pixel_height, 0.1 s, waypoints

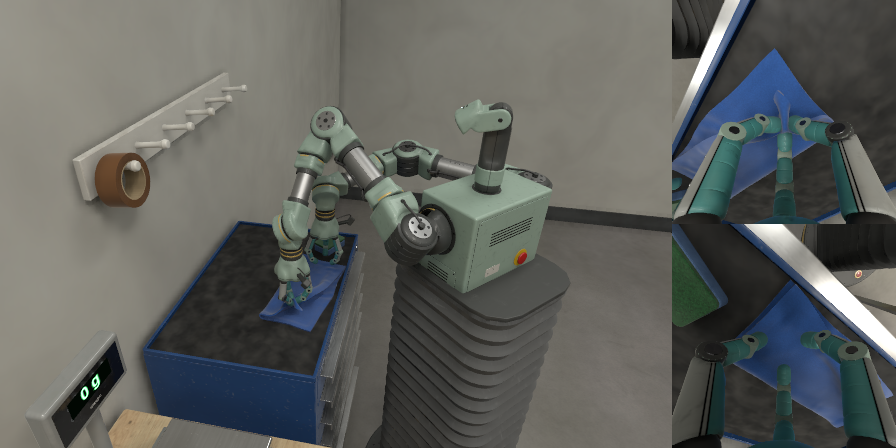R -25 862 1249, -1 100 0, -7 0 -100, 44, tips 0 -30 147, 26 15 147, -26 15 147. L -107 858 1035, 0 100 0, -53 0 -85, 6, tips 0 12 145, 9 -5 143, -9 -4 144. Camera 918, 1 51 86, 100 -1 0

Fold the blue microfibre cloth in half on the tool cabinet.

R323256057500500500501t500500500i500500500m500500500 L292300056500500499498t500507500i506497501m495496500
